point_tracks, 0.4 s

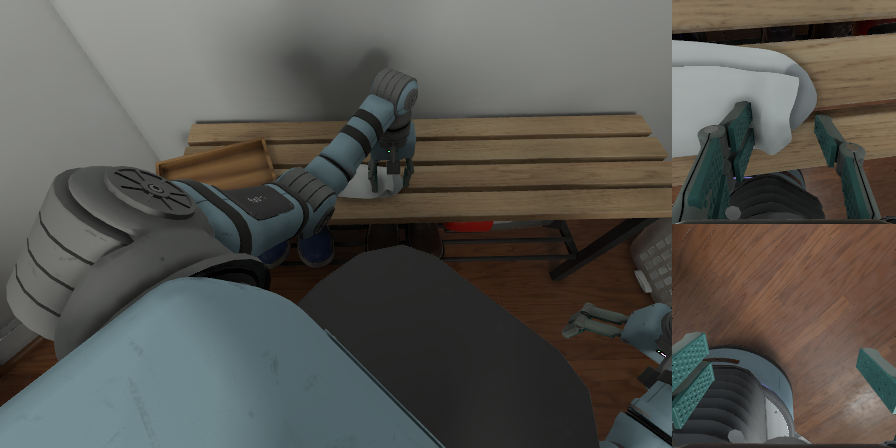R 450 216 551, 1 50 86, 72 59 -35, 120. L 121 -98 741, 12 51 86, 99 -2 -12, 56. Camera 1078, -1 -50 -86
0: (669.6, 339.1, 0.447)
1: (566.3, 324.2, 0.576)
2: (652.1, 386.5, 0.526)
10: (391.0, 140.0, 0.639)
11: (406.9, 178.2, 0.736)
12: (372.2, 179.4, 0.746)

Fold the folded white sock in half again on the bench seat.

0: (669.5, 339.1, 0.447)
1: (566.2, 324.1, 0.576)
2: (652.0, 386.4, 0.526)
10: (388.2, 139.7, 0.638)
11: (407.6, 177.1, 0.734)
12: (373.0, 179.4, 0.747)
